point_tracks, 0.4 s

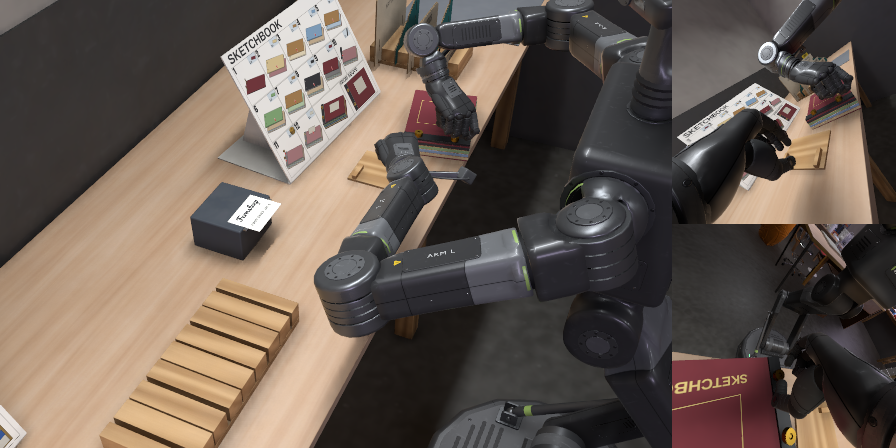R 259 -191 1673, 0 76 65, 67 48 -56, 12, tips 17 28 106, 18 66 107, 6 44 74, -10 40 66, -21 39 59. L 131 -114 1522, -4 29 96, 6 96 -29, 15, tips 15 -32 125, 21 -62 125, 4 -62 125, -12 -63 122, -27 -65 109. Base. Camera 1016, 0 -75 -66
0: (459.4, 87.6, 1.595)
1: (448.0, 132.4, 1.682)
2: (459.2, 138.6, 1.664)
3: (0.017, 0.028, 0.106)
4: (0.018, 0.066, 0.107)
5: (0.006, 0.044, 0.074)
6: (-0.010, 0.040, 0.066)
7: (-0.021, 0.039, 0.059)
10: (409.1, 142.0, 1.407)
11: (401.9, 173.9, 1.517)
12: (400.4, 157.2, 1.527)
13: (0.015, -0.032, 0.125)
14: (0.021, -0.062, 0.125)
15: (0.004, -0.062, 0.125)
16: (-0.012, -0.063, 0.122)
17: (-0.027, -0.065, 0.109)
base: (0.000, 0.000, 0.000)

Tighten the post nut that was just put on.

0: (459.4, 88.6, 1.596)
1: (448.1, 133.3, 1.684)
2: (459.3, 139.2, 1.667)
6: (-0.010, 0.040, 0.065)
10: (409.3, 141.9, 1.407)
11: (402.1, 173.7, 1.517)
12: (400.6, 157.2, 1.527)
